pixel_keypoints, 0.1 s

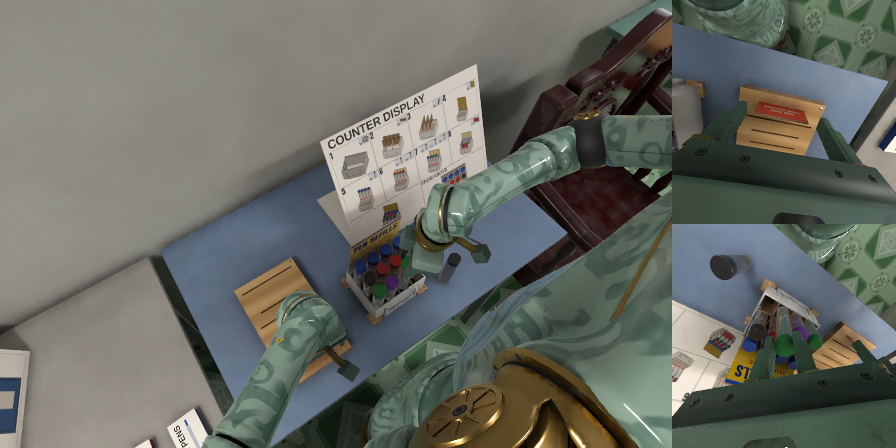R 147 77 802, -14 47 87, -19 85 -49, 25. L -38 255 793, 3 53 85, -83 48 -28, 97. Base. Camera 893, -2 -51 -86

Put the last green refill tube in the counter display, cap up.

R592525528573557517571571532 L475668500 B500500500
